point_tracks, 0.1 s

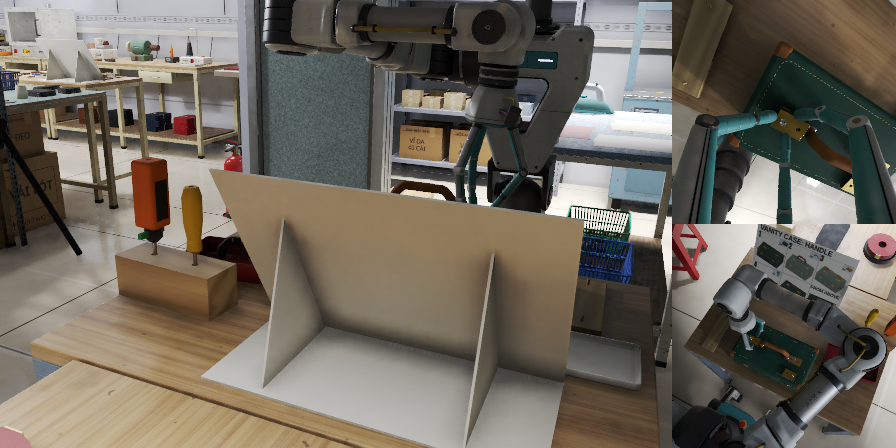R 238 -24 1028, -6 94 33, -91 -19 36, 27, tips 0 -17 199, 18 11 199, -18 12 199. Camera 1222, 1 -95 -32
0: (488.2, 137.5, 0.988)
1: (491.9, 211.0, 1.019)
2: (463.9, 206.0, 1.036)
3: (0.000, -0.017, 0.199)
4: (0.018, 0.011, 0.199)
5: (-0.018, 0.012, 0.199)

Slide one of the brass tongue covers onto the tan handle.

0: (488.0, 138.8, 0.988)
1: (486.9, 211.4, 1.022)
2: (468.1, 207.9, 1.034)
3: (0.000, -0.012, 0.197)
4: (-0.002, 0.004, 0.192)
5: (-0.001, 0.008, 0.194)
